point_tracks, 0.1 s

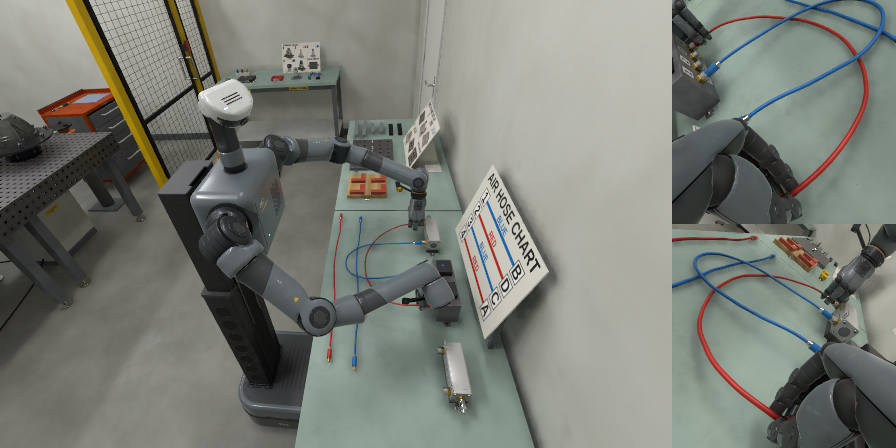R 293 277 1128, 8 76 64, 8 -65 76, 5, tips 18 37 123, 24 57 125, 6 60 124, -13 41 60. L 337 -1 1456, 10 53 84, 10 -85 52, 5, tips 18 -35 123, 24 -56 125, 6 -59 125, -13 -41 60. Base. Camera 1012, -8 -76 -64
0: (423.6, 280.8, 1.051)
1: (420.7, 306.6, 1.119)
2: (419.8, 300.5, 1.138)
3: (0.018, 0.037, 0.123)
4: (0.024, 0.057, 0.125)
5: (0.006, 0.060, 0.124)
6: (-0.013, 0.041, 0.060)
10: (413.5, 207.4, 1.355)
11: (410.8, 220.4, 1.463)
12: (410.9, 225.2, 1.450)
13: (0.018, -0.035, 0.123)
14: (0.024, -0.056, 0.125)
15: (0.006, -0.059, 0.125)
16: (-0.013, -0.041, 0.060)
base: (0.000, 0.000, 0.000)

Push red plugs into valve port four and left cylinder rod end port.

0: (422.7, 280.7, 1.052)
1: (420.1, 308.8, 1.112)
2: (418.6, 298.2, 1.145)
3: (0.017, 0.026, 0.124)
4: (0.025, 0.069, 0.125)
5: (0.006, 0.067, 0.125)
6: (-0.013, 0.040, 0.066)
10: (412.9, 207.6, 1.354)
11: (410.2, 218.8, 1.467)
12: (410.3, 227.2, 1.444)
13: (0.016, -0.025, 0.124)
14: (0.025, -0.069, 0.125)
15: (0.006, -0.068, 0.125)
16: (-0.014, -0.041, 0.066)
